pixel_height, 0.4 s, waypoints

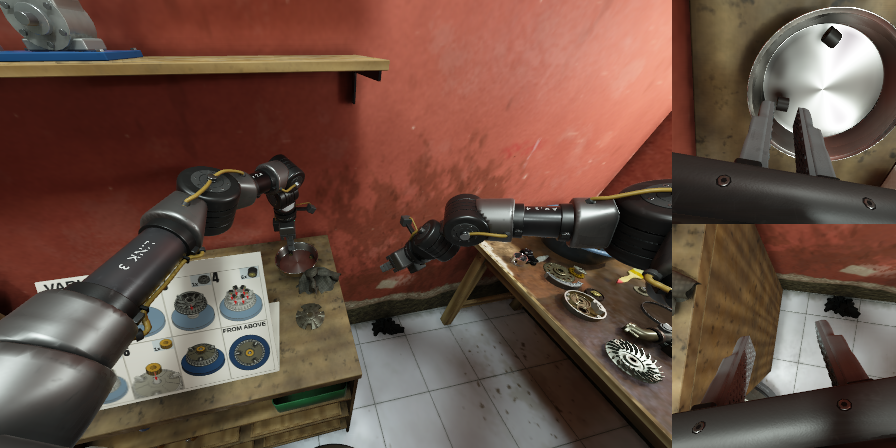R 171 520 453, -26 87 43, 86 0 51, 55. L -159 556 574, 0 100 0, 17 0 -99, 19. Base. Camera 623, 0 63 78, 100 0 0

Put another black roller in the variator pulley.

R391263103 L292249038500498500500
